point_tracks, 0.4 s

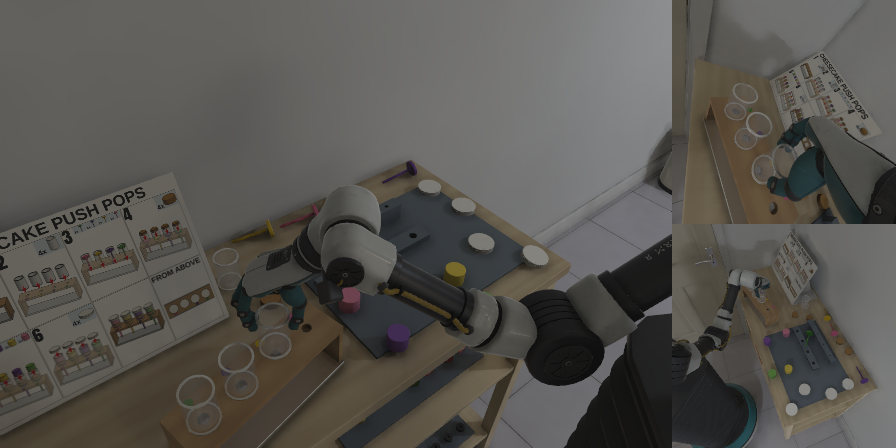R -97 145 772, -5 76 65, -100 -8 1, 44, tips 15 14 124, 24 73 126, 6 74 125, -10 42 56, -22 42 51. Base. Camera 803, 1 -76 -65
0: (267.6, 262.9, 0.694)
1: (291.5, 321.5, 0.772)
2: (248.6, 318.1, 0.772)
3: (0.015, 0.014, 0.124)
4: (0.024, 0.073, 0.126)
5: (0.006, 0.074, 0.125)
6: (-0.010, 0.042, 0.056)
7: (-0.022, 0.042, 0.051)
base: (0.000, 0.000, 0.000)

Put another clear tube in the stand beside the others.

0: (266.0, 267.4, 0.695)
1: (285.6, 324.4, 0.774)
2: (252.7, 322.0, 0.774)
3: (0.016, 0.024, 0.124)
4: (0.023, 0.066, 0.125)
5: (0.006, 0.069, 0.124)
6: (-0.011, 0.043, 0.056)
7: (-0.021, 0.042, 0.051)
